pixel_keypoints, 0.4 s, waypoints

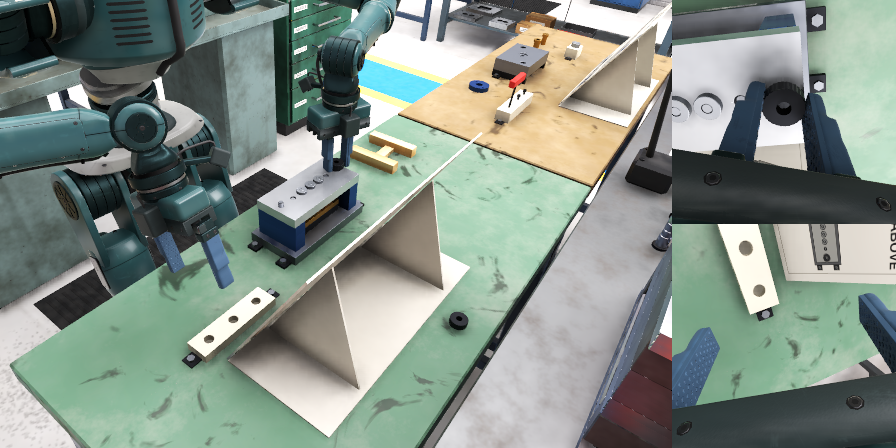R -189 62 699, 23 87 44, 76 12 -64, 104. L 1 -120 994, -5 78 63, 84 -31 45, 29. Base. Camera 644, 5 -77 -63

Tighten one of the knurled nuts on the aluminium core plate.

R329449500 L502322500513401502485412499
